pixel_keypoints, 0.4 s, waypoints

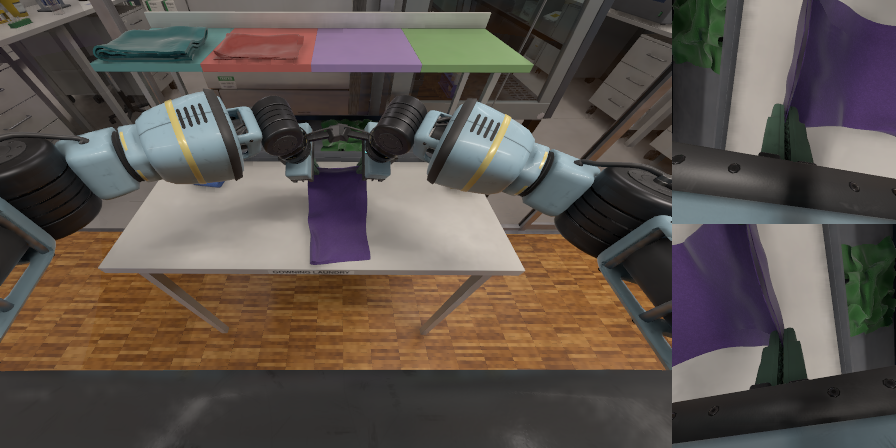R 64 -141 604, -21 11 97, 0 -99 11, 2. L -55 -138 602, 21 11 97, -1 99 -11, 2. Base. Head 0 52. Camera 1345, 0 -62 -78

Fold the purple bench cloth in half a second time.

R543402476525432483525423481 L458408461477437470477428467 B500500500 E500500
